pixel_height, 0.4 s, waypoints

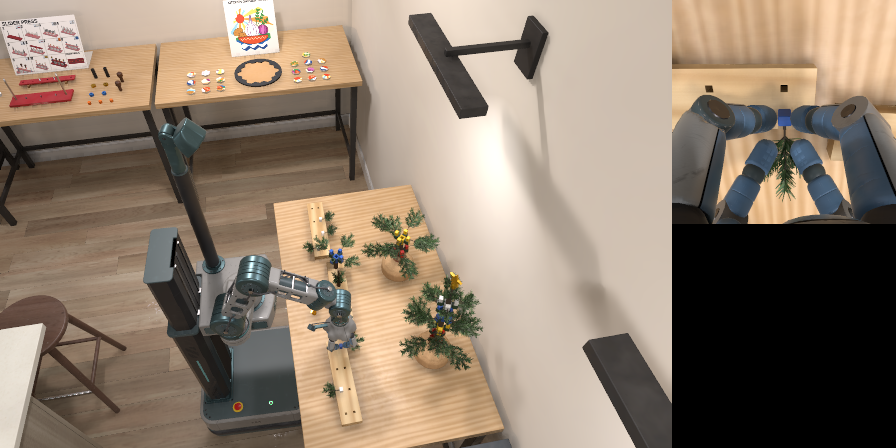R 0 1585 765, 0 100 0, 56 0 83, 24, tips 0 -22 157, 21 0 158, 0 22 158, -22 0 157. Base. Camera 1665, -1 77 63, 100 1 0

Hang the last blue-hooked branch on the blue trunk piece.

R339344045500500499499t500500500i500500500m500500500r500500500 B500500500
